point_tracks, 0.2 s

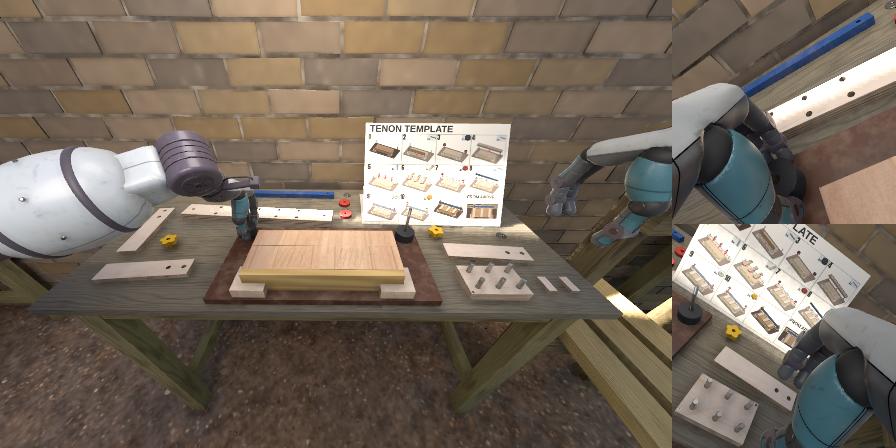R 393 -7 359, 0 80 60, 1 -60 80, 59, tips 22 18 153, 30 97 154, 5 98 154. L -236 6 605, -1 80 60, 9 60 -79, 40, tips 21 -26 153, 30 -85 155, 6 -88 154. Camera 424, 0 -80 -60
0: (642.3, 142.3, 0.287)
1: (604.0, 234.3, 0.327)
2: (561.0, 205.2, 0.390)
3: (0.022, 0.018, 0.153)
4: (0.030, 0.097, 0.154)
5: (0.005, 0.098, 0.154)
10: (236.1, 185.3, 0.532)
11: (245.1, 232.3, 0.581)
12: (250.0, 218.8, 0.628)
13: (0.021, -0.026, 0.153)
14: (0.030, -0.085, 0.155)
15: (0.006, -0.088, 0.154)

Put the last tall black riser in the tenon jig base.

0: (642.4, 142.3, 0.286)
1: (604.2, 234.4, 0.327)
2: (561.1, 205.2, 0.390)
10: (236.7, 187.6, 0.536)
11: (246.3, 232.3, 0.590)
12: (249.9, 222.1, 0.626)
13: (0.024, -0.054, 0.146)
14: (0.029, -0.069, 0.150)
15: (0.006, -0.078, 0.152)
